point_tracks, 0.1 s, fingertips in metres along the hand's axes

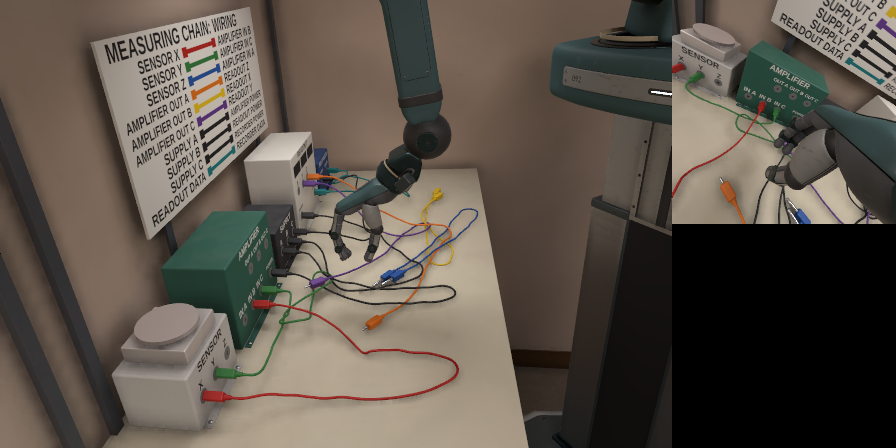R 36 51 894, 0 97 26, -91 -10 40, 27, tips 15 26 124, 24 68 126, 7 68 125. Base. Camera 567, -9 -89 -44
0: (356.1, 184.7, 0.863)
1: (368.2, 253.6, 0.885)
2: (343.4, 250.2, 0.904)
3 thumb: (0.015, 0.026, 0.124)
4 index: (0.024, 0.068, 0.126)
5 middle: (0.007, 0.068, 0.125)
base: (0.000, 0.000, 0.000)

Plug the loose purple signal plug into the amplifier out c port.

0: (337.0, 184.4, 0.914)
1: (347.3, 249.9, 0.935)
2: (325.2, 245.7, 0.957)
3 thumb: (0.014, 0.026, 0.124)
4 index: (0.024, 0.067, 0.126)
